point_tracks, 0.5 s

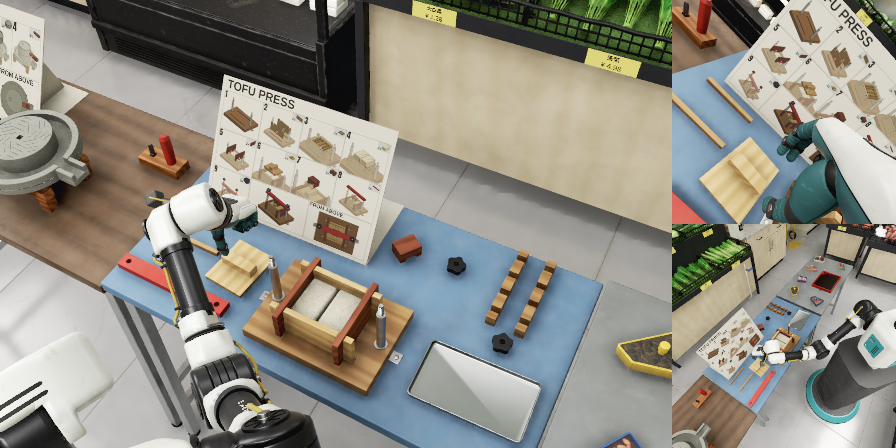R -207 26 1421, 3 67 74, 31 -71 63, 51, tips 15 14 125, 23 80 125, 6 80 125, -10 40 66, -21 39 60. Base. Camera 1228, -4 -65 -76
0: (221.8, 194.0, 1.332)
1: (223.5, 249.3, 1.399)
2: (237.8, 223.7, 1.443)
3: (0.015, 0.014, 0.125)
4: (0.023, 0.080, 0.125)
5: (0.006, 0.080, 0.125)
6: (-0.010, 0.040, 0.066)
7: (-0.021, 0.039, 0.060)
base: (0.000, 0.000, 0.000)

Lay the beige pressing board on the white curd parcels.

0: (226.0, 212.8, 1.399)
1: (224.4, 261.9, 1.473)
2: (245.9, 239.5, 1.509)
7: (-0.021, 0.039, 0.059)
